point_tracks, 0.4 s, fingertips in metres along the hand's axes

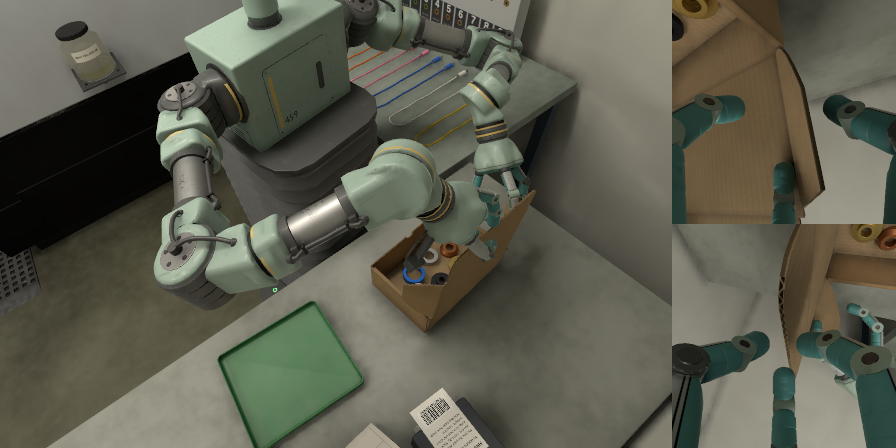R 234 13 640, 68 28 68, -21 -82 54, 24, tips 0 -21 147, 17 10 147, -18 10 147. L 351 -25 831, 25 95 17, 87 -30 38, 65, tips 0 41 146, 35 -20 146, -36 -21 147. Base. Camera 869, -12 -58 -80
0: (445.8, 208.3, 0.558)
1: (488.5, 242.8, 0.628)
2: (477.2, 219.7, 0.651)
3 thumb: (0.000, -0.021, 0.147)
4 index: (0.017, 0.010, 0.147)
5 middle: (-0.018, 0.010, 0.147)
10: (494.8, 153.4, 0.810)
11: (520.2, 204.8, 0.847)
12: (490.6, 216.8, 0.815)
13 thumb: (0.000, 0.041, 0.146)
14 index: (0.035, -0.020, 0.146)
15 middle: (-0.036, -0.021, 0.147)
base: (0.000, 0.000, 0.000)

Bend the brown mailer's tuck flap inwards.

0: (443.1, 207.0, 0.562)
1: (483.8, 237.0, 0.636)
2: (476.8, 222.6, 0.651)
3 thumb: (0.000, -0.013, 0.147)
4 index: (0.008, 0.005, 0.146)
5 middle: (-0.010, 0.006, 0.146)
10: (494.8, 153.4, 0.810)
11: (520.2, 204.7, 0.847)
12: (490.6, 216.8, 0.815)
13 thumb: (0.000, 0.040, 0.146)
14 index: (0.035, -0.021, 0.147)
